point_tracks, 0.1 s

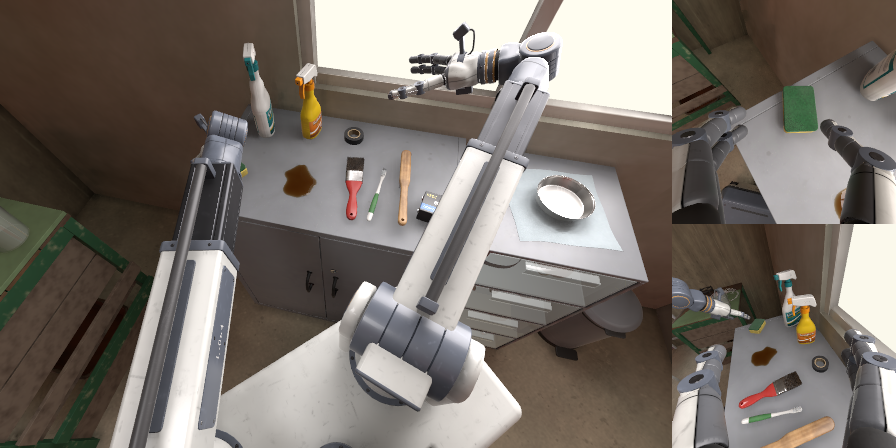R 153 -316 696, -85 -10 52, 43 -70 57, 126, tips 0 -75 146, 12 74 147, -12 74 147. L -304 -169 828, -41 2 91, 74 -58 34, 82, tips 0 50 146, 12 -49 147, -12 -49 147. Camera 736, 0 -53 -85
0: (464.2, 69.3, 0.634)
1: (394.8, 93.3, 0.654)
2: (415.2, 63.6, 0.738)
3: (0.000, -0.075, 0.146)
4: (0.012, 0.074, 0.147)
5: (-0.012, 0.074, 0.147)
10: (220.7, 146.7, 0.718)
11: (233.8, 147.7, 0.845)
12: (199.5, 167.9, 0.810)
13: (0.000, 0.050, 0.146)
14: (0.012, -0.049, 0.147)
15: (-0.012, -0.049, 0.147)

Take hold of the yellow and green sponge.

0: (464.1, 69.4, 0.634)
1: (394.8, 93.3, 0.654)
2: (415.2, 63.6, 0.738)
10: (234.1, 144.8, 0.766)
11: (242.2, 145.5, 0.893)
12: (208.7, 166.8, 0.850)
13: (0.000, 0.054, 0.145)
14: (0.012, -0.053, 0.146)
15: (-0.012, -0.053, 0.146)
